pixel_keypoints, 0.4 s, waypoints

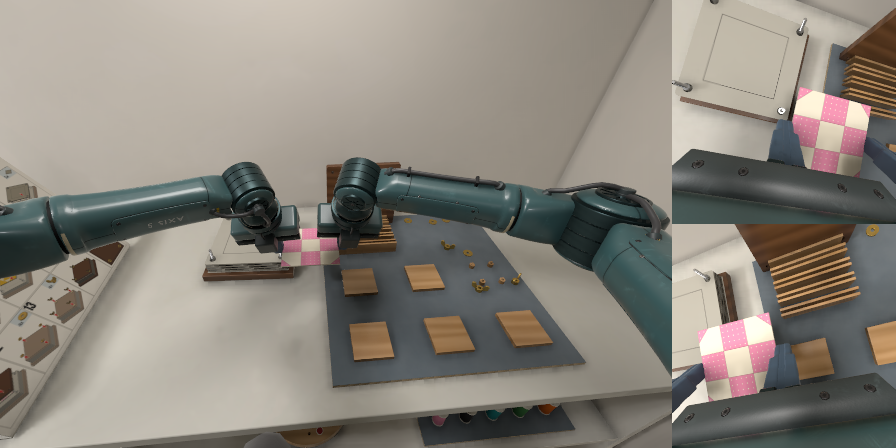R 14 39 612, -9 46 88, 100 2 9, 0. L -118 46 604, 3 45 89, 99 -10 2, 0. Base. Head -12 38. Camera 510, 0 -79 -61

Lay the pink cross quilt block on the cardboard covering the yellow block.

R501478513488522510500522511 L420485516442526513432528514 B500500500 E500500
